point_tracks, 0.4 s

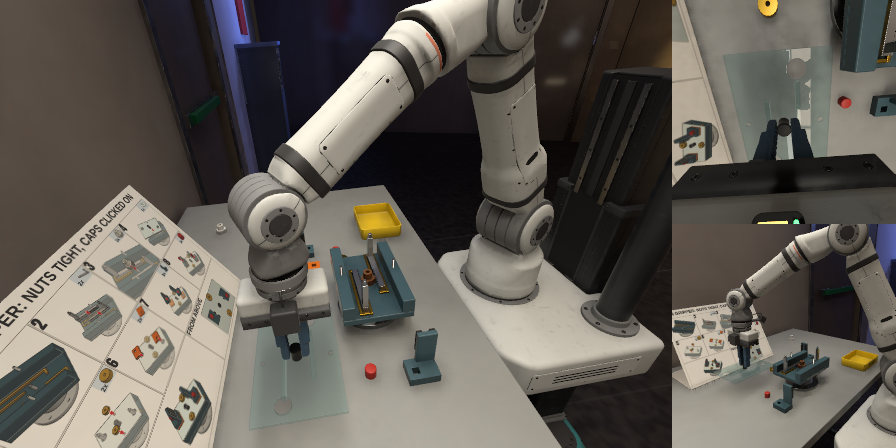R -59 178 455, 7 86 51, 99 -13 9, 17. Base. Camera 474, -6 -86 -51
0: (281.2, 282.7, 0.394)
1: (281.4, 348.2, 0.453)
2: (306.7, 343.9, 0.457)
base: (0.000, 0.000, 0.000)

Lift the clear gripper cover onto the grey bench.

0: (286.7, 311.3, 0.420)
1: (291.6, 368.7, 0.480)
2: (304.9, 366.5, 0.481)
